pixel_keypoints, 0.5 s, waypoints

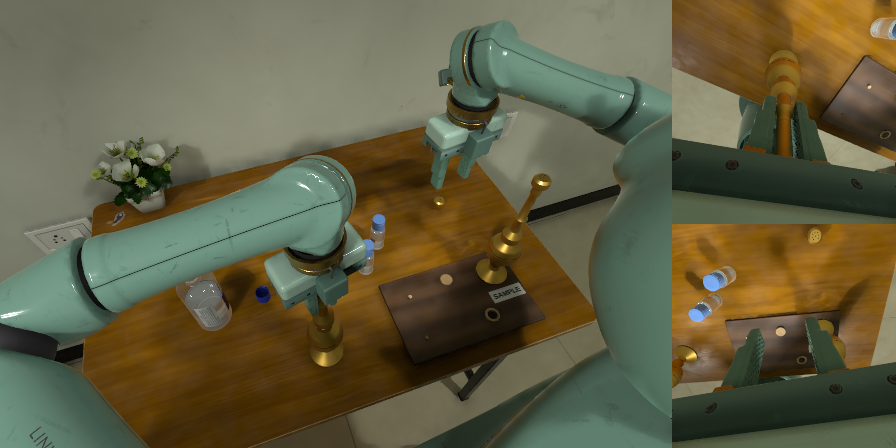R 193 -82 661, 2 61 79, 90 -36 25, 44. L -20 105 537, 2 61 79, 85 -43 31, 18. Camera 678, -2 -61 -79

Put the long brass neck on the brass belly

R630338500 L479546512491612505479622515
